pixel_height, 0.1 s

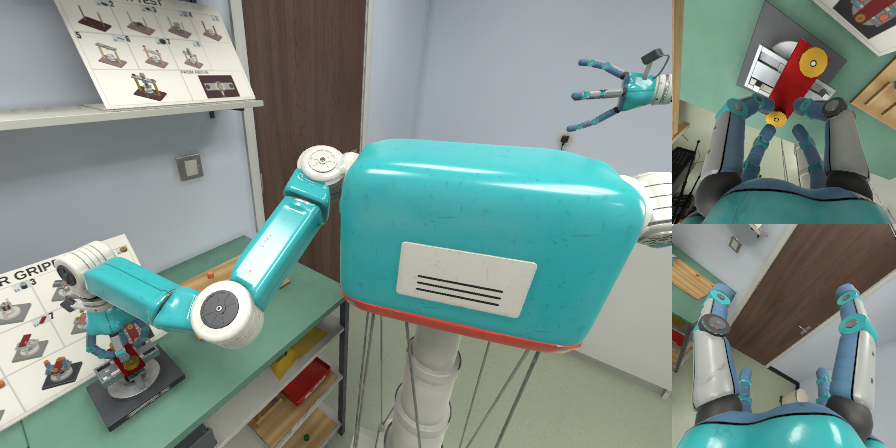R 575 49 781, -79 14 59, 61 8 79, 126, tips 0 -73 123, 72 0 123, 0 72 123, -72 0 123. L -445 529 458, 0 100 1, -58 -1 82, 33, tips 0 23 123, 23 0 122, 0 -23 123, -23 0 122. Base. Camera 668, 0 45 89, 100 -1 0

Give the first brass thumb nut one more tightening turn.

R577095620 L120343140500450500502t500501500i501500500m500498500r498500500 B500500500
